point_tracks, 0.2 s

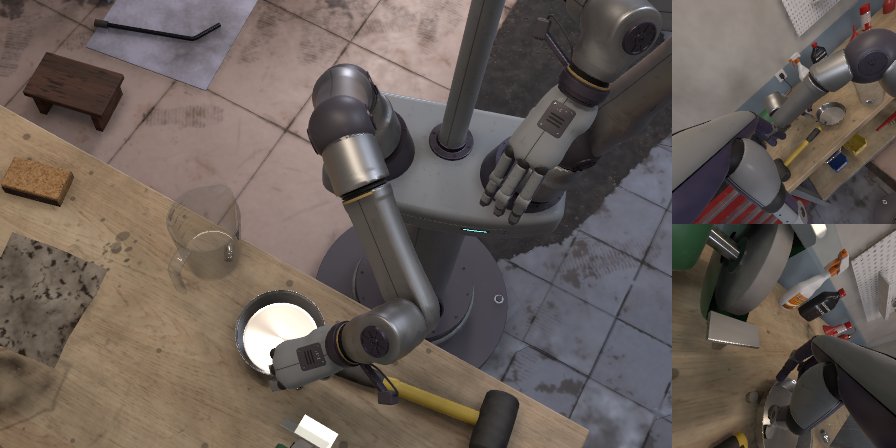R -59 229 1374, -11 17 98, -95 26 -15, 14, tips 16 26 137, 25 77 138, 6 36 98, -11 30 88. L 254 -72 1218, -2 44 90, 62 -69 36, 106, tips 17 12 136, 28 -115 137, 6 -116 138, -18 -116 134. Camera 1419, 2 -44 -90
0: (302.8, 368.5, 1.257)
1: (307.6, 365.8, 1.377)
2: (286.5, 372.2, 1.372)
3: (0.016, 0.026, 0.137)
4: (0.025, 0.077, 0.138)
5: (0.006, 0.036, 0.098)
6: (-0.011, 0.030, 0.088)
10: (537.9, 123.8, 1.111)
11: (542.6, 141.1, 1.241)
12: (492.9, 202.0, 1.196)
13: (0.017, 0.012, 0.136)
14: (0.028, -0.115, 0.137)
15: (0.006, -0.116, 0.138)
16: (-0.018, -0.116, 0.134)

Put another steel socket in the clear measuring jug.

0: (303.9, 375.1, 1.283)
1: (308.4, 372.3, 1.403)
2: (287.9, 378.5, 1.398)
3: (0.016, 0.025, 0.136)
5: (0.005, 0.036, 0.099)
10: (537.9, 123.7, 1.111)
11: (542.5, 140.9, 1.241)
12: (492.9, 201.8, 1.196)
